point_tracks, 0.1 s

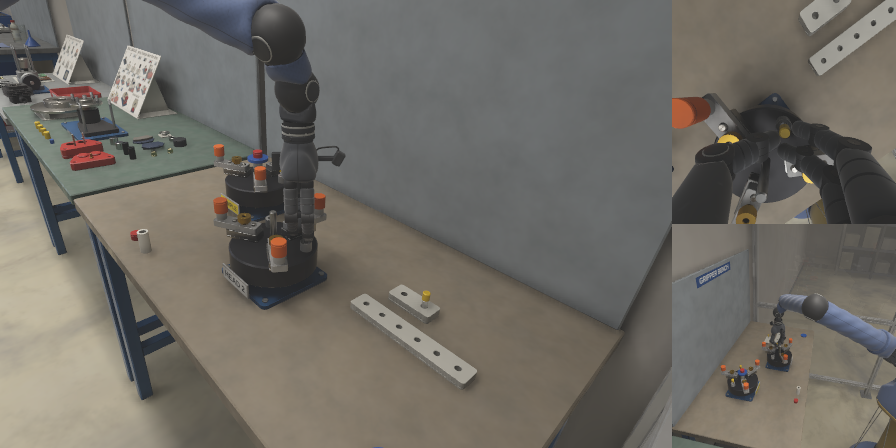R -70 7 823, -1 91 43, 4 43 -90, 4, tips 0 -16 175, 15 19 179, -15 2 173. Base. Camera 540, 5 -88 -48
0: (298.4, 168.7, 0.772)
1: (300.2, 224.1, 0.834)
2: (299.8, 229.4, 0.812)
3: (0.000, -0.016, 0.175)
4: (0.015, 0.019, 0.179)
5: (-0.015, 0.002, 0.173)
base: (0.000, 0.000, 0.000)

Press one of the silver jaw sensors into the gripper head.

0: (301.0, 162.9, 0.766)
1: (302.9, 216.6, 0.839)
2: (301.5, 227.2, 0.794)
3: (0.000, -0.028, 0.176)
4: (0.015, 0.026, 0.179)
5: (-0.015, 0.023, 0.177)
